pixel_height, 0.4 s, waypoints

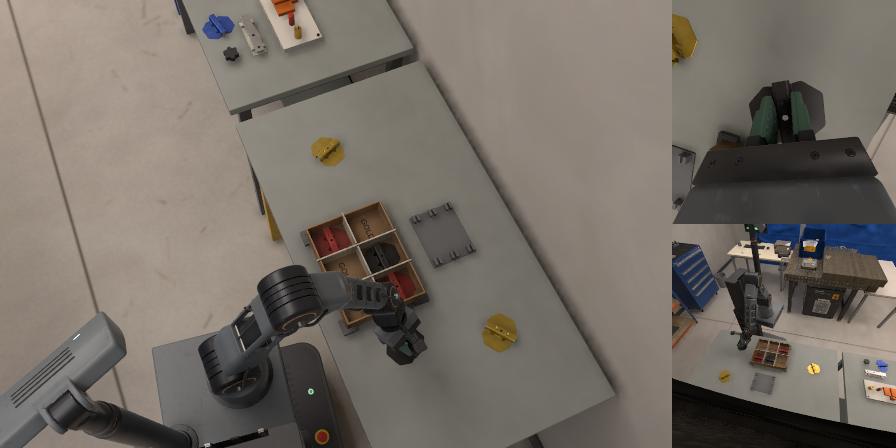R 201 1517 330, 43 82 -37, -66 0 -75, 20. Base. Camera 1613, 2 92 39, 100 -2 0

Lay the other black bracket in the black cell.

R359296087500550500480 B500500500
